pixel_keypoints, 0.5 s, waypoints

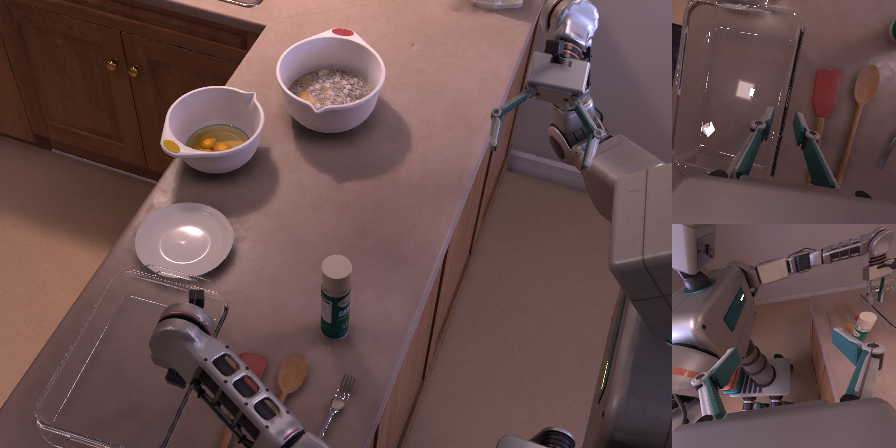R 341 -110 1542, -25 94 -22, -96 -23 15, 144. L -249 256 1583, -9 35 93, 94 34 -3, 34. Camera 2392, 2 -64 -77

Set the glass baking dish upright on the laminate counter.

R714305500749417500650386500 L355713546373740543345725543
